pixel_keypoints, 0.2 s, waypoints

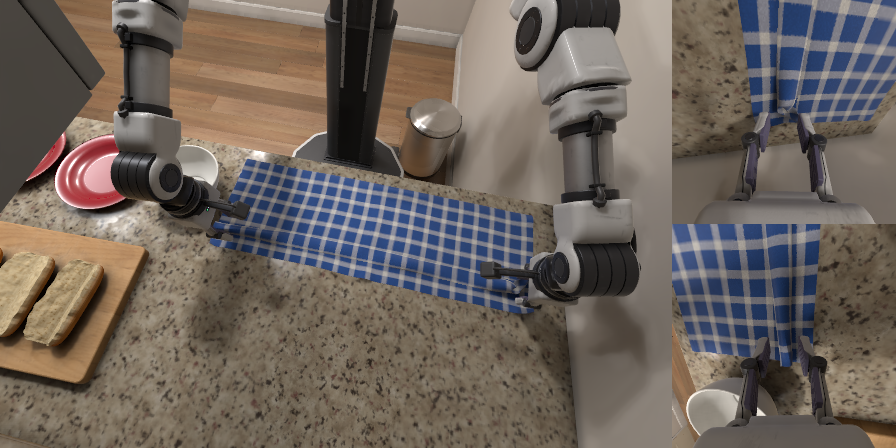R -216 1 658, 19 31 93, -19 94 -27, 37. L 349 118 607, 16 30 94, 20 -94 26, 36. Camera 632, 1 -45 -89

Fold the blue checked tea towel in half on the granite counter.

R356466500395481499387517501 L717580501688572500686617500
